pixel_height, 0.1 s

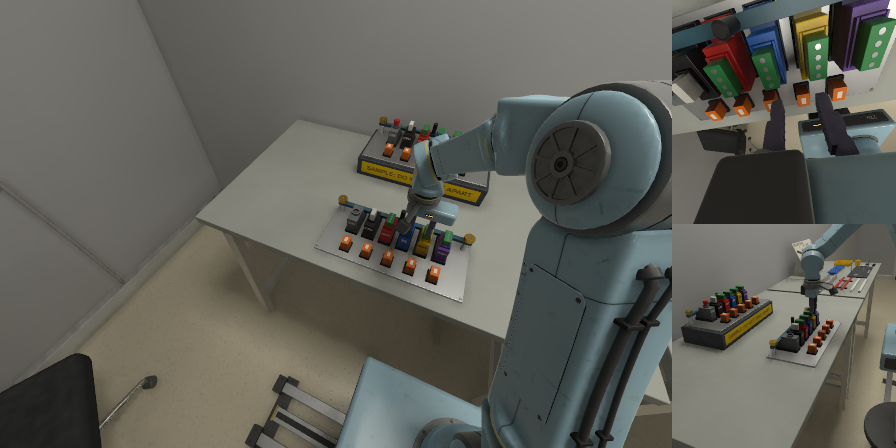R 192 499 414, 1 100 0, 91 -1 -41, 32. Base. Head 24 50. Camera 616, 0 77 64, 100 0 0

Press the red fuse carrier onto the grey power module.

R438227117500500500500
